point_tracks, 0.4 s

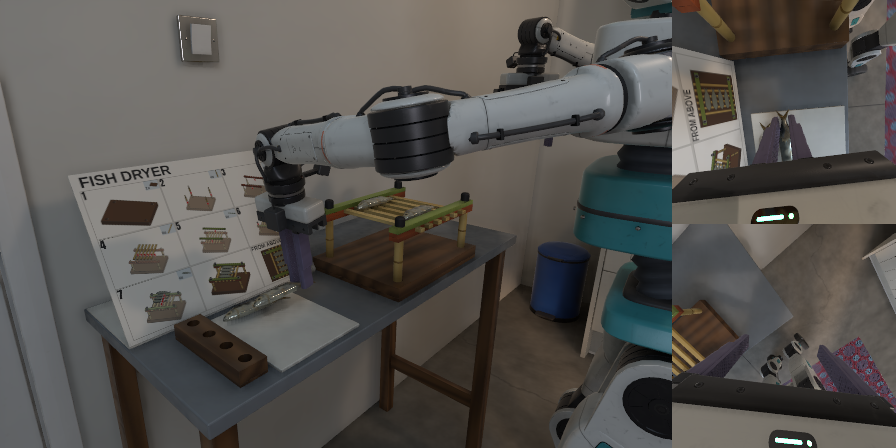R 473 -210 1123, 0 95 31, 100 -1 3, 128. L -66 104 832, 11 90 43, 77 20 -61, 17. Base. Camera 412, 0 -95 -31
0: (526.5, 91.7, 1.087)
1: (491.6, 140.8, 1.122)
2: (548.9, 140.5, 1.125)
10: (290.5, 220.8, 0.780)
11: (307.4, 280.6, 0.820)
12: (293.3, 275.2, 0.843)
base: (0.000, 0.000, 0.000)

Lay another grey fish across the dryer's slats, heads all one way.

0: (526.4, 91.7, 1.087)
1: (491.5, 140.9, 1.122)
2: (548.8, 140.6, 1.126)
10: (320.4, 182.6, 0.824)
11: (334.5, 240.8, 0.865)
12: (322.3, 237.3, 0.886)
